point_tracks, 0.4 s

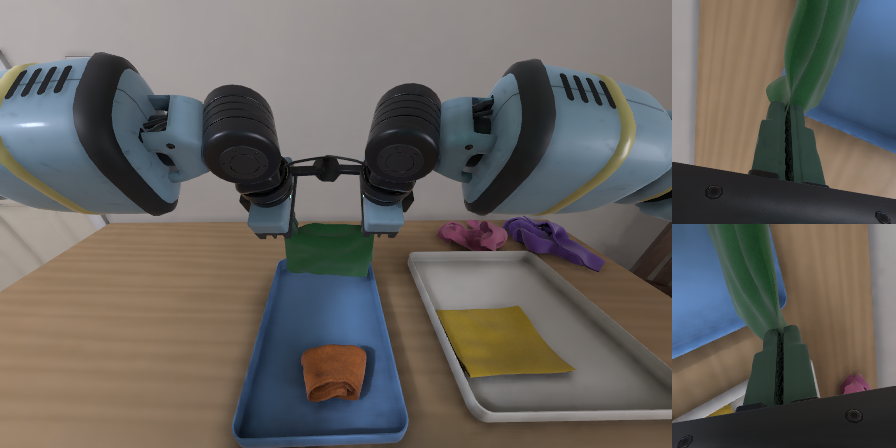R 58 2 412, -5 44 90, 0 -90 44, 2. L -82 4 411, 6 44 90, -1 90 -44, 2. Base. Head 0 32. Camera 1177, 0 -85 -53
0: (381.9, 186.0, 0.305)
1: (366.7, 229.8, 0.408)
2: (366.0, 218.8, 0.417)
10: (269.4, 187.3, 0.304)
11: (289.7, 230.6, 0.406)
12: (290.9, 219.7, 0.416)
base: (0.000, 0.000, 0.000)
head: (0.000, 0.559)

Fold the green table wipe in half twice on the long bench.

0: (381.6, 185.8, 0.304)
1: (366.5, 229.2, 0.408)
2: (365.9, 219.1, 0.417)
10: (269.0, 187.3, 0.303)
11: (289.6, 230.1, 0.407)
12: (290.6, 220.1, 0.416)
base: (0.002, -0.070, -0.002)
